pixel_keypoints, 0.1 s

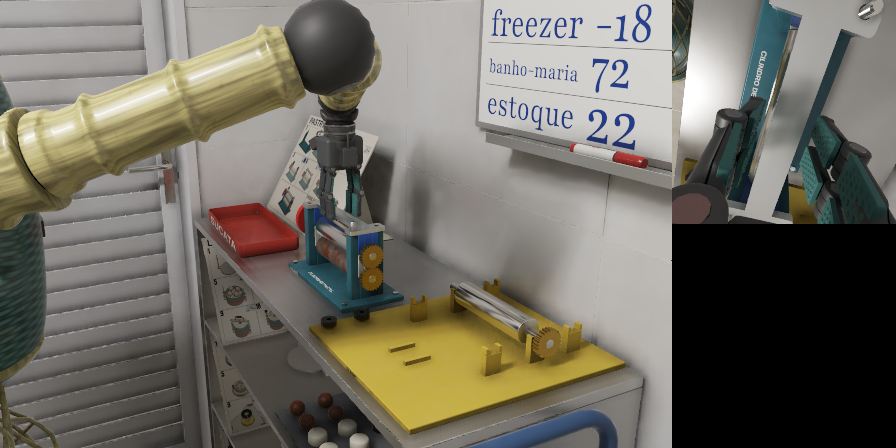R 10 -34 1363, 2 96 30, 91 -14 40, 44. Base. Camera 546, -2 -95 -30

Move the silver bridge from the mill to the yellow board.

R503388500490478500518471500 B500500500
